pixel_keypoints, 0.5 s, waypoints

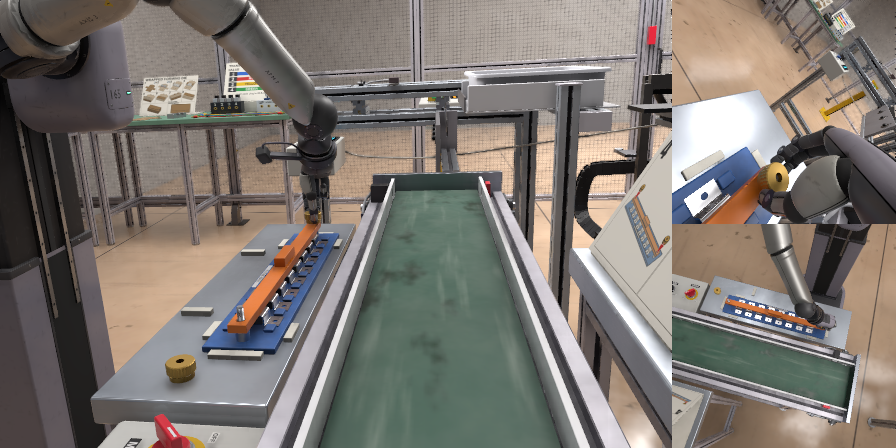R -40 -17 1019, 5 96 26, -5 -25 97, 22, tips 12 21 104, 20 56 105, 6 56 105, -8 34 50. Base. Camera 1138, -5 -96 -26

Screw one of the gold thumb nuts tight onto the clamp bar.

R473383499470485515484482486t503517495i499493498m500491497r500501498 B500500500
